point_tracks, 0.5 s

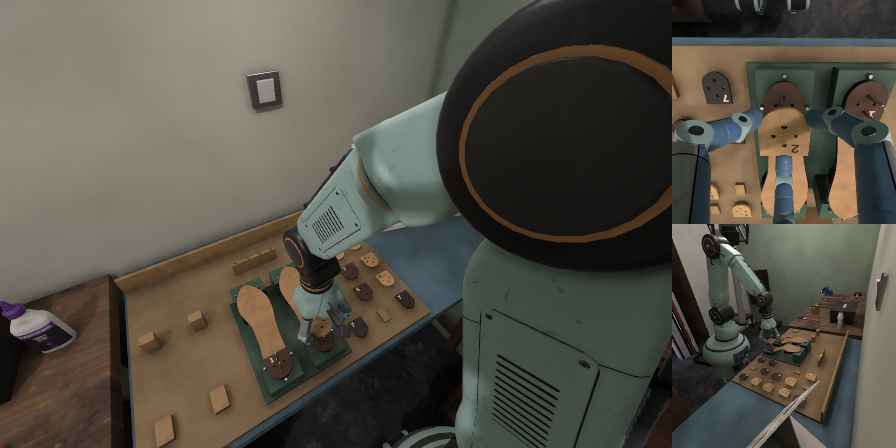R -34 212 599, 0 74 67, -100 1 -2, 47, tips 0 -31 147, 27 16 146, -28 16 146. Base. Camera 676, 0 -73 -68
0: (316.8, 289.7, 0.518)
1: (334.6, 321.7, 0.600)
2: (303.3, 322.4, 0.599)
3: (0.000, -0.031, 0.147)
4: (0.027, 0.016, 0.146)
5: (-0.028, 0.016, 0.146)
base: (0.000, 0.000, 0.000)

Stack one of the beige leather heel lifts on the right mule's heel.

0: (319.4, 298.9, 0.526)
1: (333.2, 329.4, 0.608)
2: (309.1, 330.0, 0.606)
3: (0.000, -0.020, 0.143)
4: (0.014, 0.007, 0.141)
5: (-0.015, 0.009, 0.141)
